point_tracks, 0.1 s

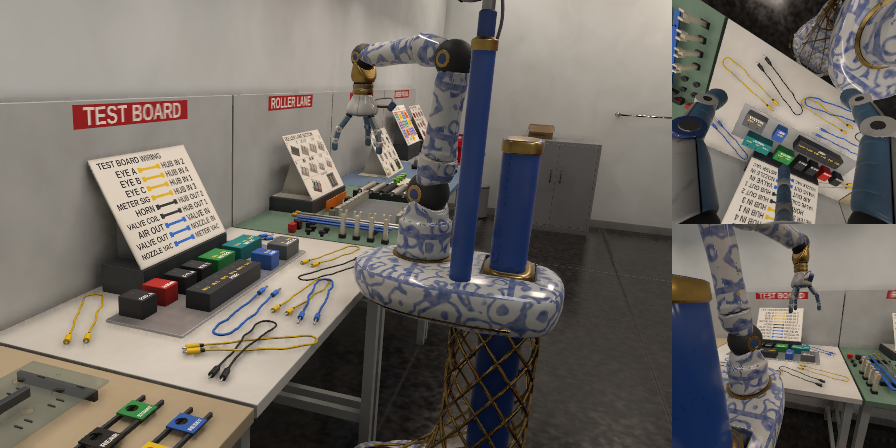R 73 -231 1739, -3 95 30, -33 27 -90, 137, tips 0 -76 147, 66 38 147, -66 38 147. Base. Camera 597, 5 -97 -25
0: (361.4, 103.3, 1.703)
1: (367.2, 140.7, 1.810)
2: (351.5, 148.9, 1.668)
3: (0.000, -0.076, 0.147)
4: (0.066, 0.038, 0.147)
5: (-0.066, 0.038, 0.147)
base: (0.000, 0.000, 0.000)

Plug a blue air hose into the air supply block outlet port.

0: (351.4, 116.0, 1.677)
1: (357.6, 151.9, 1.781)
2: (343.0, 162.9, 1.658)
3: (0.000, -0.067, 0.147)
4: (0.057, 0.033, 0.147)
5: (-0.057, 0.033, 0.147)
base: (0.000, 0.000, -0.001)
